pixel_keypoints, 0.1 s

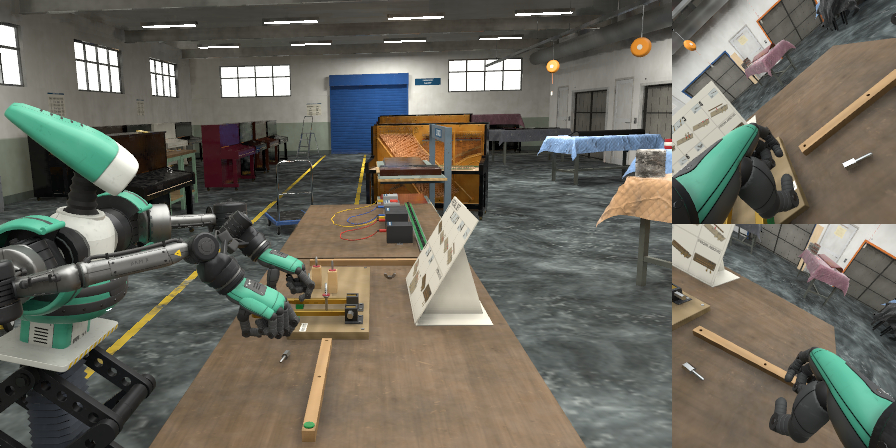R -124 215 1126, 4 92 39, 100 -1 -7, 14, tips 17 27 106, 17 67 108, 6 44 74, -10 40 66, -21 39 59. L -97 183 1388, 19 97 13, -97 16 19, 15, tips 17 -26 106, 17 -68 107, 6 -44 74, -10 -40 66, -22 -39 60. Base. Camera 1376, -2 -98 -18

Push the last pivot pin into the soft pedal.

R428585500423670500443670500t500500501i500499500m500500500r500500500l500500500 L447564478447643473460642474t500500500i500500500m500500500r500500500l500500500 B500500500
